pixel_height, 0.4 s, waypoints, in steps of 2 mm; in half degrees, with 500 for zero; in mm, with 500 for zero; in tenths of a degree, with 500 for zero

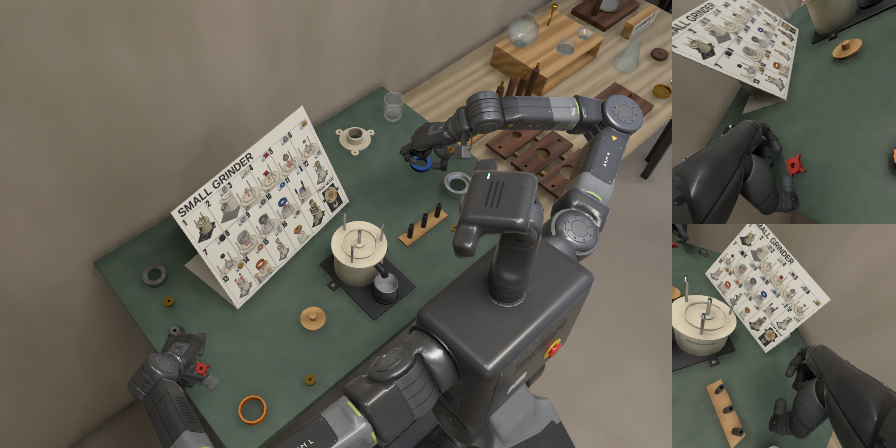R 200 1075 918, 0 100 0, -94 0 33, 20, tips 16 22 106, 17 71 107, 6 43 74, -10 40 66, -21 39 59. L -318 1252 494, 0 100 0, -15 0 -99, 22, tips 16 -21 107, 17 -73 108, 6 -43 74, -10 -40 66, -22 -39 59. Base. Camera 2078, -1 82 57, 100 1 0

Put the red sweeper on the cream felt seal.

R423166501500500500501t500500500i500500500m500500499r500500500l499500500 L200369399500501500501t500500500i500500500m500500500r500500500l500500501 B500500500
